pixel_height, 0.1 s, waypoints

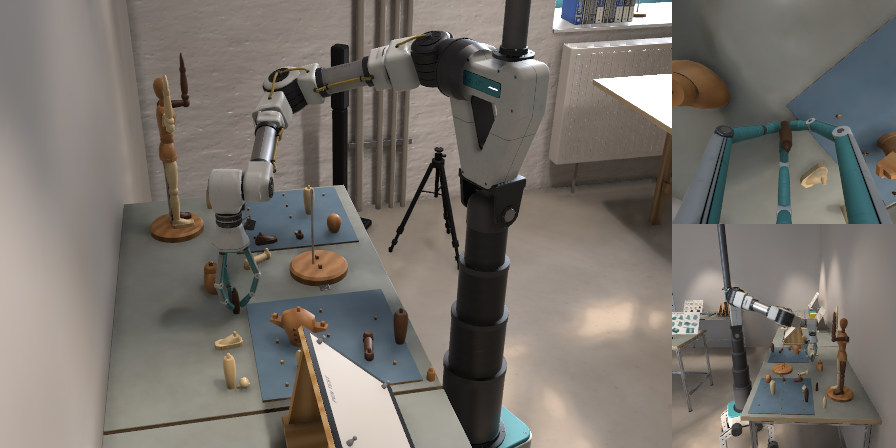R -242 1028 1545, 1 100 -8, 51 -7 -85, 14, tips 0 -11 199, 13 7 199, -12 7 199. Base. Camera 1050, 0 47 88, 100 0 0

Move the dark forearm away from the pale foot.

R234303019501500500486t500513496i483490493m518491493 B500499500
